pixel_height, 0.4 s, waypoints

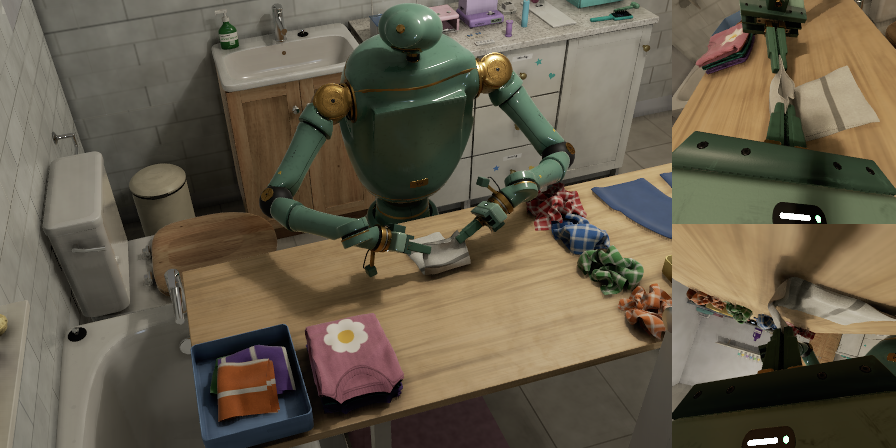R 146 1168 1365, 84 49 21, -47 50 73, 3. L 243 1168 1405, -80 43 -41, -15 52 84, 3. Base. Camera 1243, -4 62 79, 100 7 0

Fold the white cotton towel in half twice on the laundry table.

R420245073474491498501 L455232074480509482501 B500500500
